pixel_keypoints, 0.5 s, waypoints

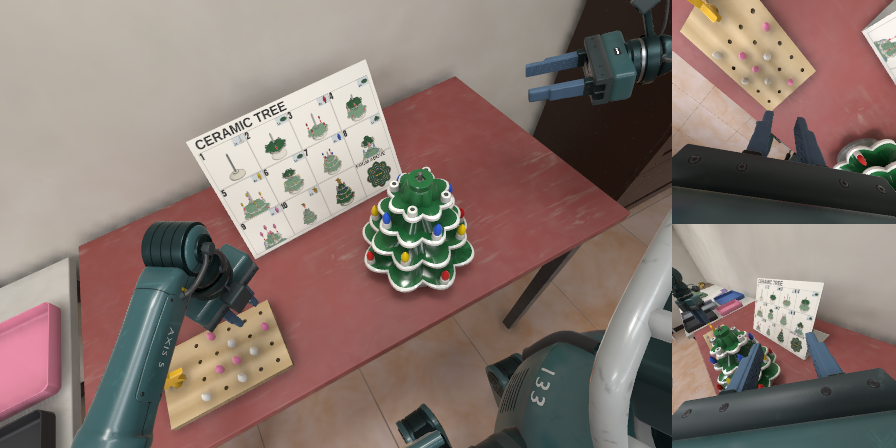R 331 -237 594, -90 5 44, 20 -83 52, 56. L -152 142 589, 15 55 82, 50 -76 41, 29. Base. Camera 1518, -15 -55 -82

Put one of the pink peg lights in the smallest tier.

R786260500 L330673588374681575360721571
